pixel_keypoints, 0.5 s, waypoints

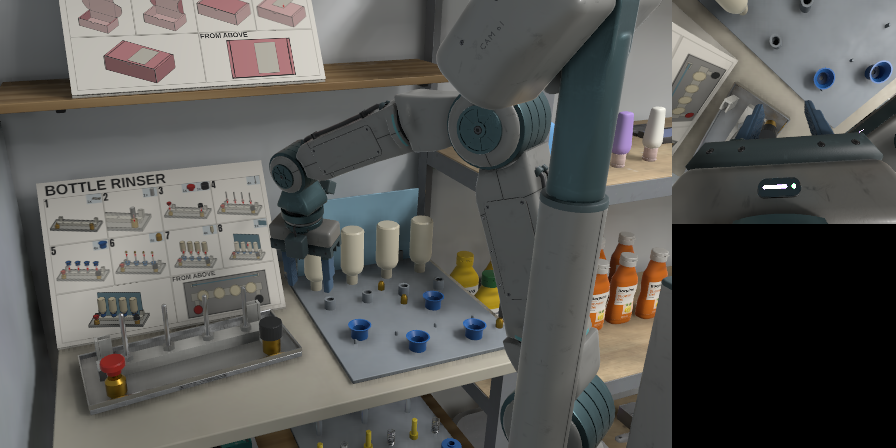R -45 99 1109, 7 85 53, 92 15 -35, 58. Base. Camera 633, 0 -93 -38

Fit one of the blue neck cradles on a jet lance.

R522539517502619510545625524 B500500500
